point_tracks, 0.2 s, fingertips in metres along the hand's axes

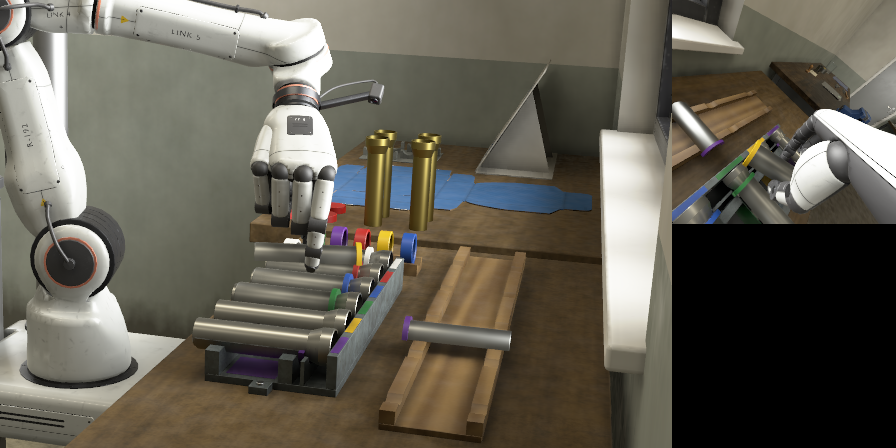R -33 37 1476, -3 98 18, 6 18 -98, 21, tips 22 38 177, 22 95 178, 10 64 89, -14 61 79, -31 59 72. Camera 495, 5 -97 -23
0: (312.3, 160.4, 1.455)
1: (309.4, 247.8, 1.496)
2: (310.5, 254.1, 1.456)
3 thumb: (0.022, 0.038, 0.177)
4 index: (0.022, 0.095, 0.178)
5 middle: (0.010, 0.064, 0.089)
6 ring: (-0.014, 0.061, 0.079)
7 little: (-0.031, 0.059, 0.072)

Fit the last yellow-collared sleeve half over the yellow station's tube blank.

0: (298.9, 164.9, 1.435)
1: (295.8, 254.7, 1.468)
2: (293.4, 258.5, 1.443)
3 thumb: (0.024, 0.053, 0.173)
4 index: (0.023, 0.081, 0.175)
